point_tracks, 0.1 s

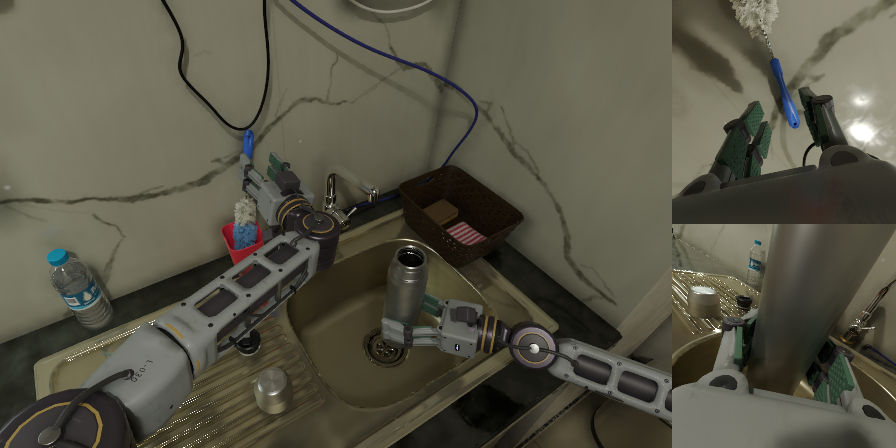R 113 166 766, -92 -15 37, 37 -64 67, 64. L -148 -108 796, -50 -59 64, -83 13 -53, 49. Camera 737, 1 -73 -69
0: (461.8, 327.4, 0.722)
1: (389.2, 330.1, 0.738)
2: (401.6, 294.6, 0.795)
10: (285.1, 201.6, 0.720)
11: (242.2, 168.5, 0.778)
12: (275.1, 166.4, 0.815)

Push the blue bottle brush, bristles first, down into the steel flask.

0: (461.9, 327.2, 0.722)
1: (390.3, 327.0, 0.742)
2: (400.8, 296.9, 0.790)
10: (277.1, 193.4, 0.729)
11: (235.3, 161.3, 0.787)
12: (268.2, 159.6, 0.824)
